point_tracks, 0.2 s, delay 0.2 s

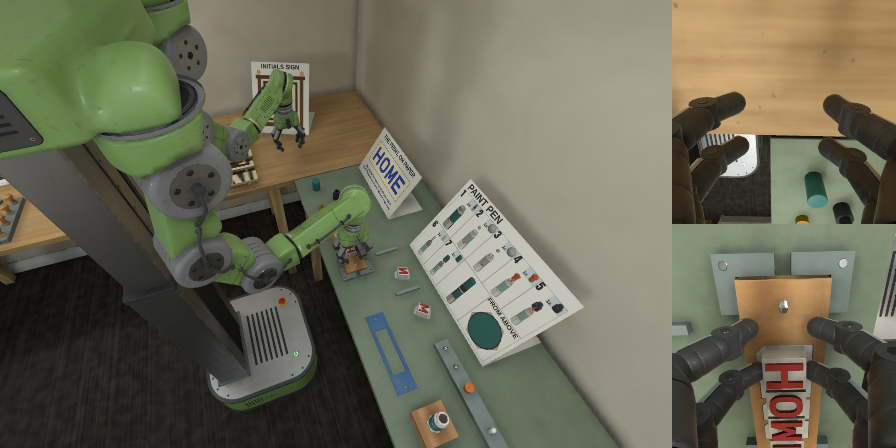R 52 97 1047, 1 63 78, -94 27 -20, 33, tips 18 -25 147, 18 24 146, -18 22 146, -18 -22 146. L -185 -320 1294, 1 63 78, 95 -26 19, 54, tips 18 35 147, 18 -35 147, -18 -35 146, -18 36 147. Base. Camera 920, -1 -63 -78
0: (352.0, 230.6, 0.954)
1: (358.7, 250.7, 1.052)
2: (343.3, 255.4, 1.042)
3: (0.018, -0.025, 0.147)
4: (0.018, 0.024, 0.146)
5: (-0.018, 0.022, 0.146)
6: (-0.018, -0.022, 0.146)
10: (284.8, 116.6, 1.200)
11: (297.8, 141.1, 1.301)
12: (279.7, 145.0, 1.287)
13: (0.018, 0.035, 0.147)
14: (0.018, -0.035, 0.147)
15: (-0.018, -0.035, 0.146)
16: (-0.018, 0.036, 0.147)
base: (0.000, 0.000, 0.000)

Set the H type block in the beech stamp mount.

0: (352.1, 230.4, 0.953)
1: (361.8, 249.8, 1.054)
2: (340.1, 256.2, 1.040)
3: (0.018, -0.036, 0.147)
4: (0.018, 0.036, 0.146)
5: (-0.018, 0.028, 0.143)
6: (-0.018, -0.027, 0.143)
13: (0.018, 0.034, 0.147)
